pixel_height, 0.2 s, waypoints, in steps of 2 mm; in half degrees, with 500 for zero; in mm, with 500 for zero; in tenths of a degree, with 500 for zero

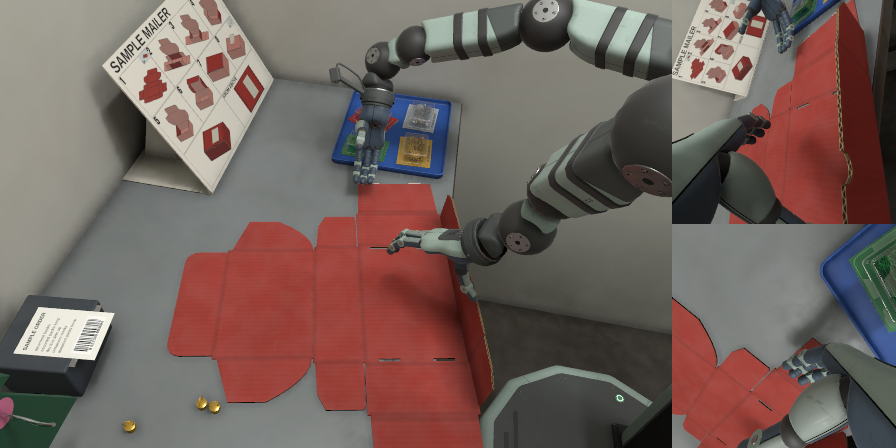R 53 655 763, -20 14 -97, 3 99 13, 80, tips 13 -7 104, 17 85 105, 3 86 105, -10 86 102. L 163 668 512, -14 98 -12, 72 2 -69, 81, tips 13 31 89, 18 -110 90, 4 -111 91, -11 -111 88. Base. Camera 1504, 1 73 68, 100 -2 0

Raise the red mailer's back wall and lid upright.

R358162425t500500500i500500500m500500500r500501500 L438267427504482495500t500500500i500500500m500500500r500500500 B500500500
